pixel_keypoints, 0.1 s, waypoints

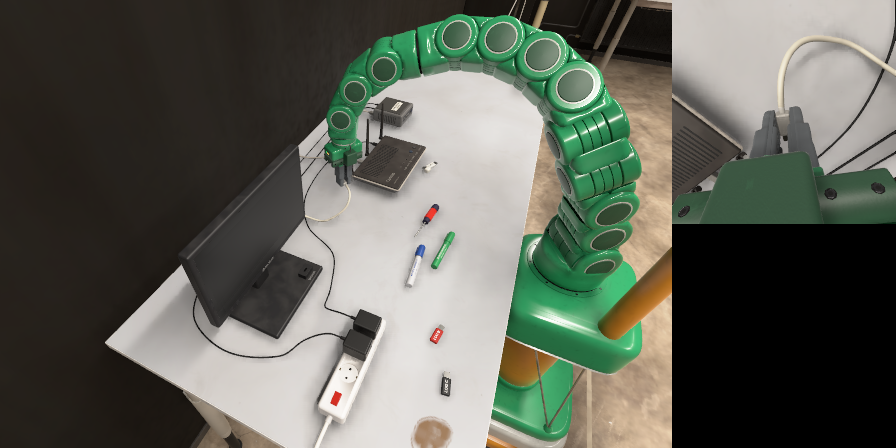R 21 -129 1072, 1 71 70, -86 36 -35, 12. Camera 764, 0 -70 -71

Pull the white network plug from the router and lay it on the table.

R492380537495429534489432537
